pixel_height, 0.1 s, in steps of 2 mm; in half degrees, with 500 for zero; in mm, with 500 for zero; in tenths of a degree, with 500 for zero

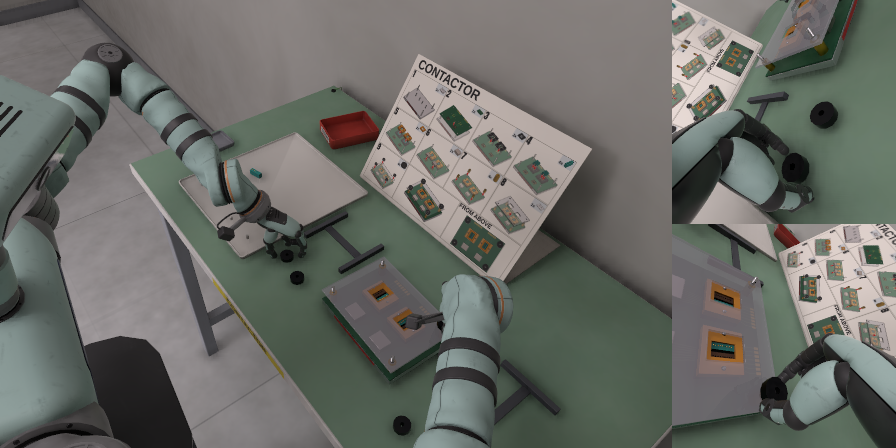R 183 726 502, 0 100 -1, 14 1 99, 11, tips 14 23 104, 12 56 105, 5 37 54. L -98 773 698, 0 100 0, -100 0 -2, 26, tips 13 -13 105, 12 -66 106, 5 -37 62. Base. Camera 1647, 0 70 71, 100 0 0

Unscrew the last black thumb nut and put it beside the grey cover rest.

R445321461500458501489t498510497i503487496m500501498 L286253437500500500499t500500500i500501500m500500500 B500500500
